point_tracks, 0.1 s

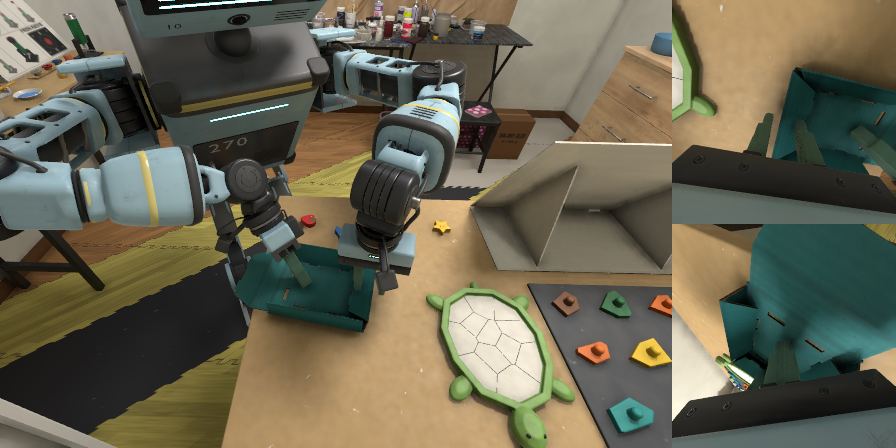R -61 103 581, 46 83 32, -35 -16 92, 0. L 60 107 546, -1 71 71, -98 -16 14, 31. Base. Camera 1300, 2 -71 -70
0: (268.4, 225.0, 0.543)
1: (303.9, 279.7, 0.571)
2: (301.3, 276.3, 0.590)
10: (376.6, 237.5, 0.461)
11: (355.1, 281.0, 0.549)
12: (383.9, 286.3, 0.542)
base: (0.000, 0.000, 0.000)

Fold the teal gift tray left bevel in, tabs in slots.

0: (269.5, 229.1, 0.548)
1: (304.3, 283.0, 0.578)
2: (301.5, 279.4, 0.597)
10: (376.2, 242.5, 0.467)
11: (357.5, 285.2, 0.555)
12: (381.0, 289.5, 0.549)
